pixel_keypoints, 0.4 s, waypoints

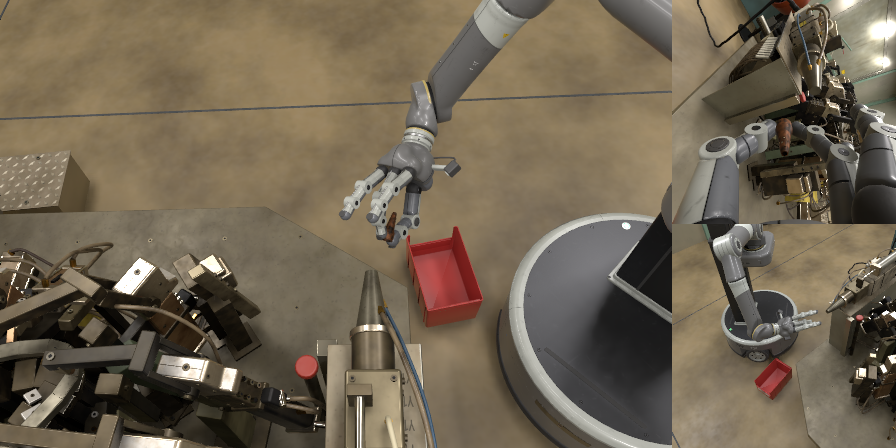R 96 14 1073, -32 92 -24, -57 -39 -72, 15, tips 0 -21 175, 30 95 176, 0 18 178, -30 94 176. Camera 1531, -7 -53 -84

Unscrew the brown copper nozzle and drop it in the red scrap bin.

R594421526571506546563501559t500529486i500499500m500455474r500500500
